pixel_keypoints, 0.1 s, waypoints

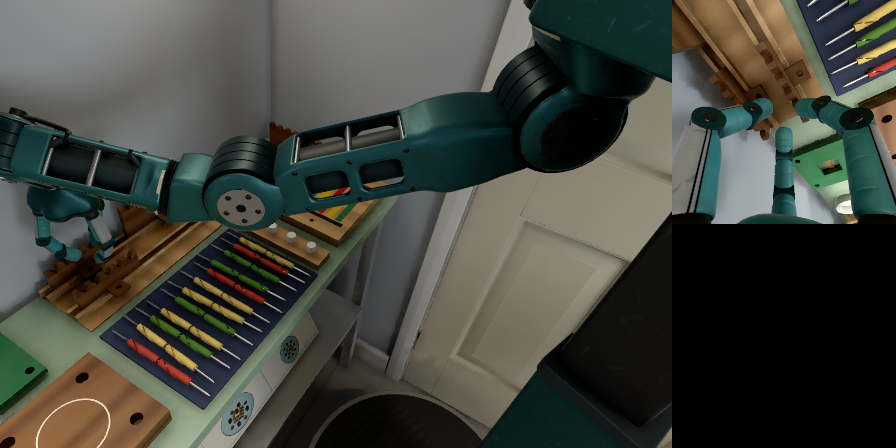R -385 37 709, -9 73 68, -1 68 -74, 26, tips 0 -22 153, 19 11 152, -18 11 152. Base. Camera 653, 10 -73 -67

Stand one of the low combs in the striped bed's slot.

R238469534265539527254568533t500500499i500500500m500500500 B500500500
